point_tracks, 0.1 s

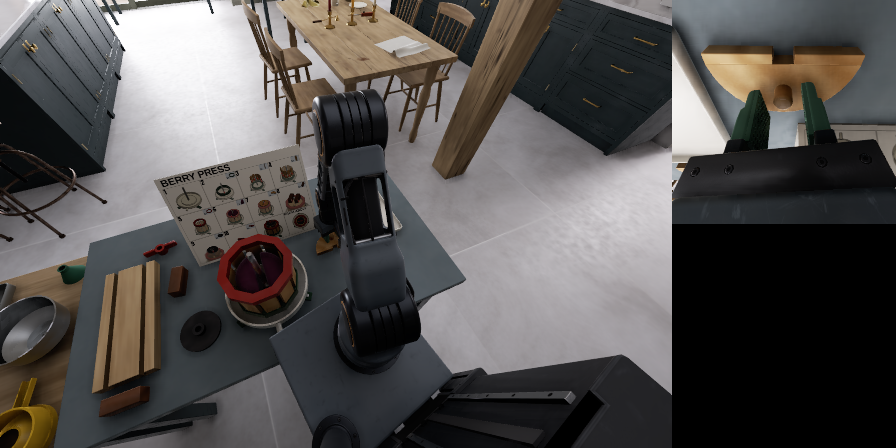R -17 34 853, 0 57 82, -83 45 -31, 34. Base. Camera 1522, 0 -57 -82
0: (329.2, 211.6, 0.755)
1: (336.6, 229.3, 0.861)
2: (323.2, 236.7, 0.844)
base: (0.000, 0.000, 0.000)

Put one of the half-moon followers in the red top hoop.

0: (329.3, 212.5, 0.758)
1: (336.5, 230.0, 0.865)
2: (323.3, 237.4, 0.848)
